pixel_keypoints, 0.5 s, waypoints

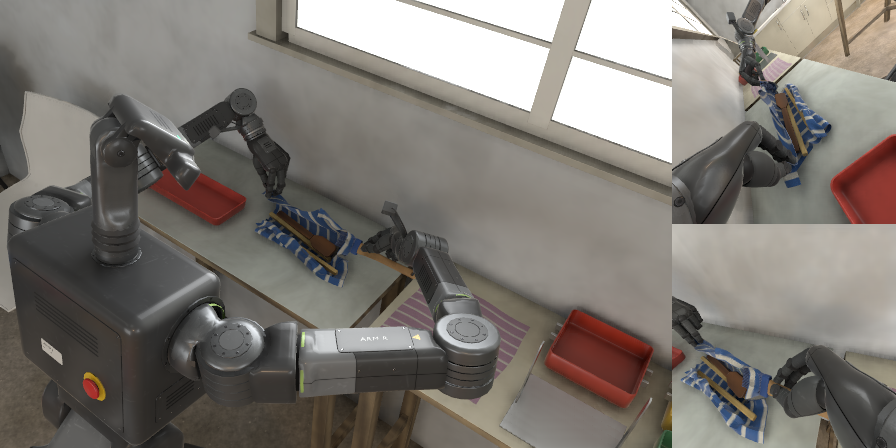R 73 59 1346, -69 35 63, 46 -46 76, 0, tips 25 43 122, 25 59 126, 6 51 124, -11 44 56, -22 42 51. L -166 -85 1522, -1 80 61, -75 -40 52, 0, tips 13 -46 124, 25 -52 126, 7 -57 128, -10 -43 56, -22 -42 51. Base. Camera 1757, 7 -77 -64

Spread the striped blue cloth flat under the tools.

R575510498532541498536535498t495529482i494477489m499485490r500500500l500500500 L432388499432448500438452500t507463477i492524488m496527484r500500500l500500500 B500500499
